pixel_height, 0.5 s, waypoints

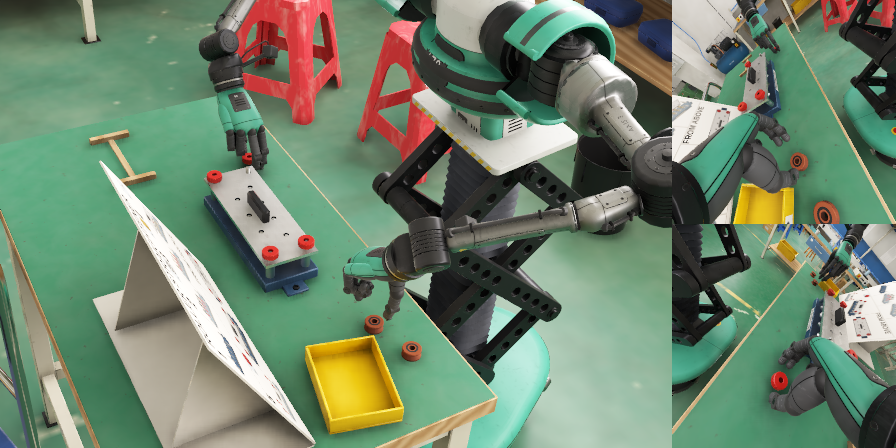R -120 1034 1507, 0 100 0, 48 0 -88, 46, tips 15 18 125, 24 78 126, 6 80 125, -10 40 66, -22 39 60. L 111 998 1063, 0 100 0, 64 0 -77, 44, tips 15 -18 124, 24 -76 125, 6 -76 125, -10 -41 66, -22 -39 59. Base. Camera 1053, 3 62 78, 100 -5 0

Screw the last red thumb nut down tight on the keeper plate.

R249155018500500500491t500503500i500493500m500493500r500500500l500500500 L374301054500500500501t500500500i500500500m500500500r500500499l500500499 B500500500
